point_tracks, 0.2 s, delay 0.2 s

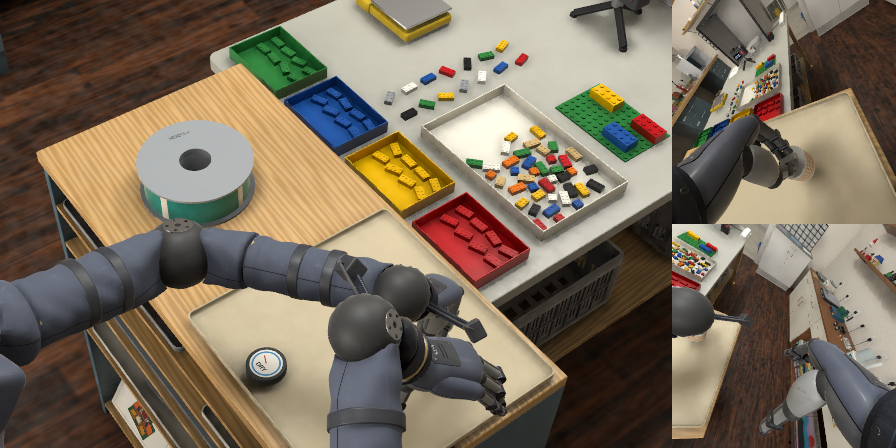R 118 204 1240, -3 67 74, 95 -21 22, 96, tips 15 -12 123, 21 106 124, 4 106 125, -13 107 122, -28 104 102. L 147 161 1575, -3 67 74, -54 61 -57, 8, tips 15 -33 124, 21 -56 126, 4 -56 126, -12 -50 122, -28 -52 109. Camera 2218, 3 -67 -74
0: (448.5, 337.9, 1.151)
1: (390.3, 412.1, 1.227)
2: (484.0, 387.5, 1.253)
3: (0.015, -0.012, 0.123)
4: (0.021, 0.106, 0.124)
5: (0.004, 0.106, 0.125)
6: (-0.013, 0.107, 0.122)
7: (-0.028, 0.104, 0.102)
10: (444.2, 281.3, 1.486)
11: (431.1, 339.2, 1.567)
12: (440.3, 326.4, 1.583)
13: (0.015, -0.033, 0.124)
14: (0.021, -0.056, 0.126)
15: (0.004, -0.056, 0.126)
16: (-0.012, -0.050, 0.122)
17: (-0.028, -0.052, 0.109)

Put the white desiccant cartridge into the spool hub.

0: (448.5, 338.2, 1.151)
1: (390.3, 412.3, 1.227)
2: (484.0, 387.7, 1.253)
10: (443.1, 279.2, 1.484)
11: (431.2, 335.5, 1.567)
12: (437.9, 326.4, 1.578)
13: (0.016, -0.043, 0.121)
14: (0.021, -0.049, 0.124)
15: (0.004, -0.053, 0.124)
